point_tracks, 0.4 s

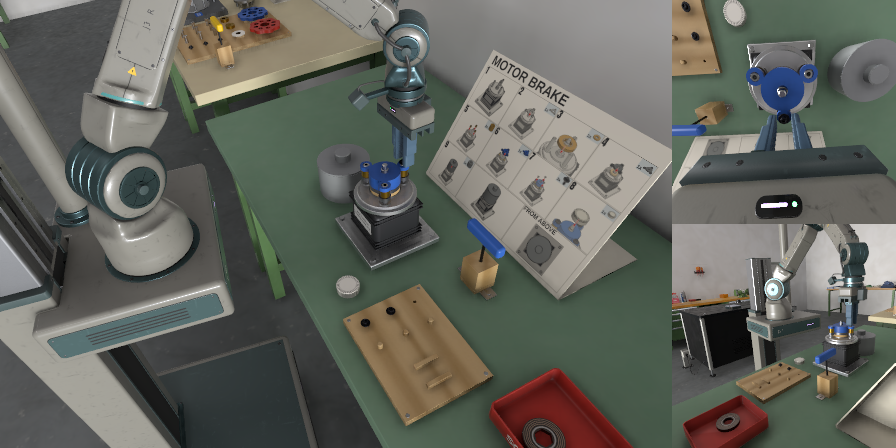R 127 -127 913, 8 72 69, -47 -59 66, 21. Base. Camera 737, -8 -71 -70
0: (404.0, 97.3, 0.830)
1: (408.9, 160.2, 0.900)
2: (396.8, 149.5, 0.927)
base: (0.000, 0.000, 0.000)

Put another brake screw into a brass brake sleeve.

0: (403.9, 88.9, 0.809)
1: (411.1, 153.0, 0.880)
2: (394.6, 144.3, 0.903)
